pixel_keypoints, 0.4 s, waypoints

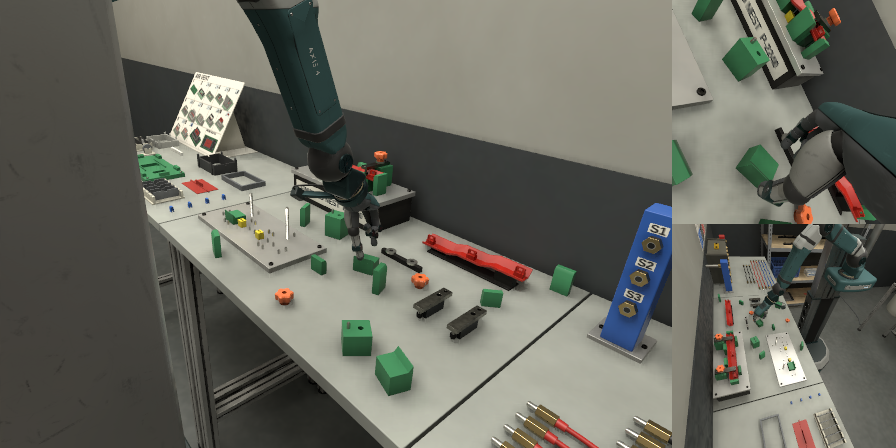R 63 45 874, 15 94 32, 48 -35 80, 33, tips 15 14 124, 15 79 125, 7 43 74. Base. Camera 445, 3 -91 -42

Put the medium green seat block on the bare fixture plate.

R521466516524556518533542512t500500500i500500500m500500500 B500500500
